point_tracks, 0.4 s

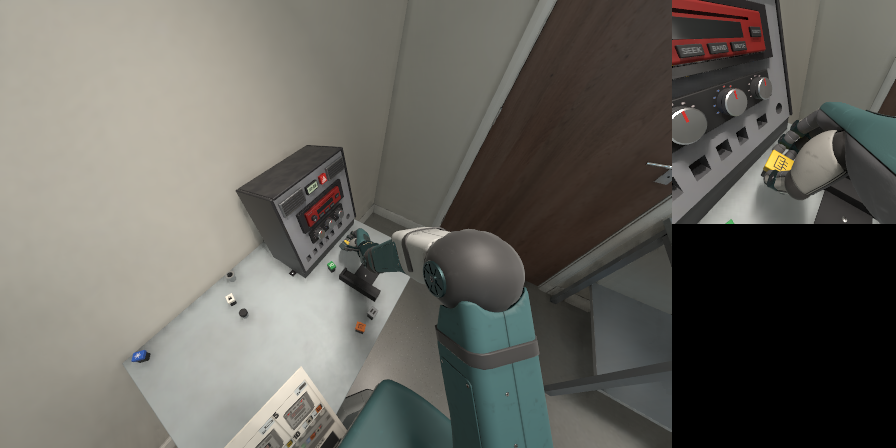R 41 75 837, -52 33 79, 40 -72 56, 19, tips 15 31 124, 22 64 125, 4 65 125. Base. Head 42 48. Camera 789, 0 -67 -74
0: (365.9, 233.8, 0.742)
1: (343.9, 247.2, 0.827)
2: (347.8, 239.2, 0.848)
3: (0.015, 0.031, 0.124)
4: (0.022, 0.064, 0.125)
5: (0.004, 0.065, 0.125)
base: (0.000, 0.000, 0.000)
head: (0.738, 0.837)

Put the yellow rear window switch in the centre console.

0: (359.7, 255.8, 0.719)
1: (330.7, 254.4, 0.794)
2: (334.1, 249.4, 0.807)
3: (0.018, 0.051, 0.117)
4: (0.021, 0.050, 0.121)
5: (0.005, 0.058, 0.123)
